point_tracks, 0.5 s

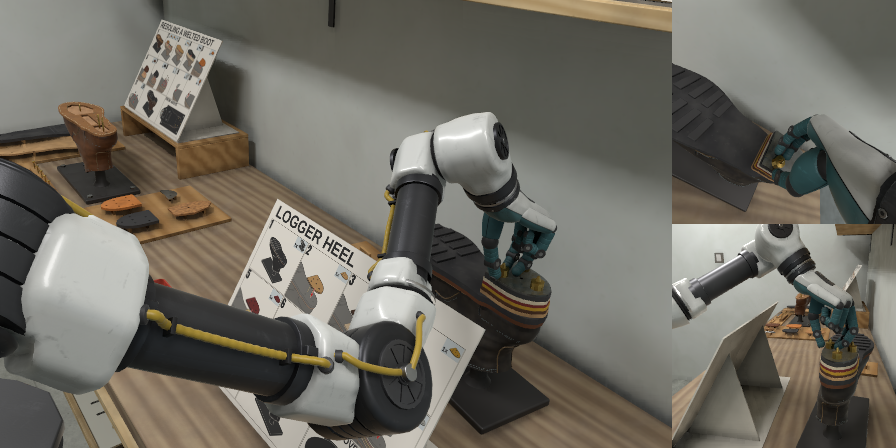R 237 60 857, -3 90 44, 87 -19 46, 18, tips 13 29 124, 24 62 125, 6 62 125, -10 43 56, -22 42 51. Base. Camera 658, 4 -90 -44
0: (517.5, 186.8, 0.804)
1: (493.6, 268.9, 0.848)
2: (513.5, 262.8, 0.865)
3: (0.013, 0.029, 0.124)
4: (0.024, 0.062, 0.125)
5: (0.006, 0.062, 0.125)
6: (-0.010, 0.043, 0.056)
7: (-0.022, 0.042, 0.051)
base: (0.000, 0.000, 0.000)

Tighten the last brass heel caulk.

0: (517.7, 186.9, 0.803)
1: (505.0, 273.0, 0.838)
2: (501.0, 259.1, 0.873)
3: (0.015, 0.029, 0.124)
4: (0.024, 0.064, 0.125)
5: (0.006, 0.064, 0.125)
6: (-0.010, 0.041, 0.064)
7: (-0.021, 0.039, 0.057)
